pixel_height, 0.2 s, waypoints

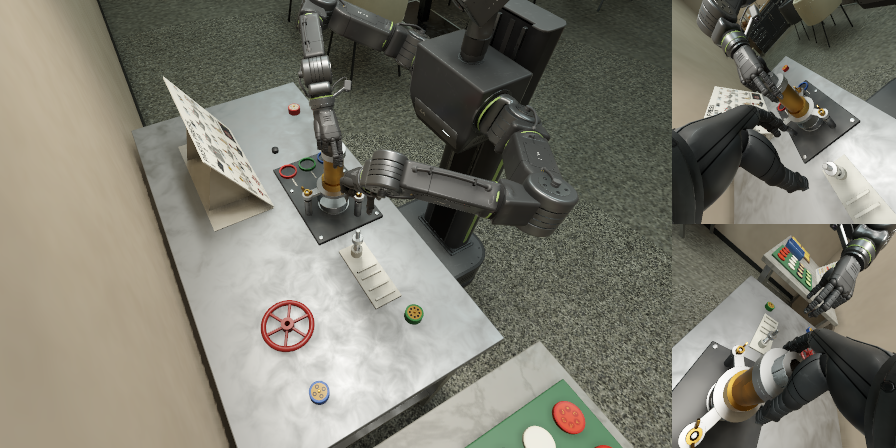R -9 692 759, -1 100 -1, 28 0 -96, 81, tips 12 -9 104, 20 88 105, 5 88 105, -8 34 56, -18 33 50. L 57 667 575, 0 100 0, 47 0 -88, 66, tips 12 0 105, 20 -79 106, 5 -79 106, -8 -34 56, -18 -33 50. Base. Camera 916, 0 80 60, 100 0 0

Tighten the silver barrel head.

R332151225499438500500t501499500i500499501m500501500r500500500l500500499 L360198248500500500501t500500500i500500500m500500500r500500500l500500500 B500500500
